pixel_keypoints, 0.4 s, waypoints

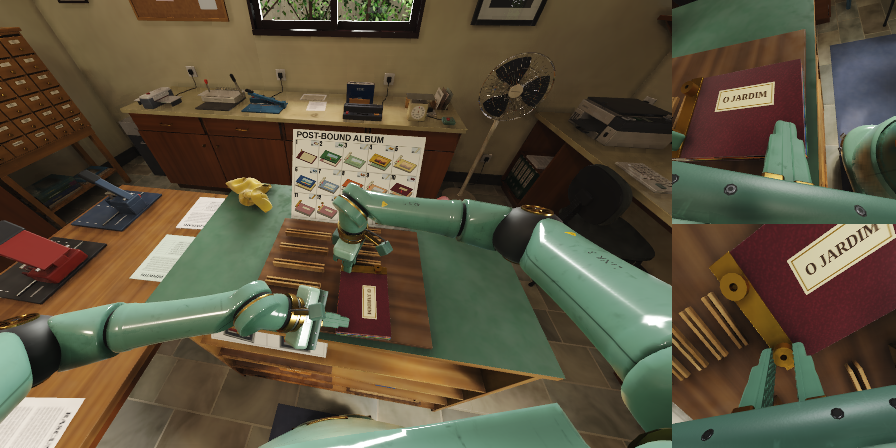R 37 109 607, -1 71 71, -42 64 -64, 20. L 14 219 505, 76 35 55, -22 93 -30, 0. Base. Head -7 46. Camera 571, 0 -70 -72

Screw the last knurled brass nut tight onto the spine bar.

R515514503516547509509569496 L460634505504653504506639505 B500500500 E500500
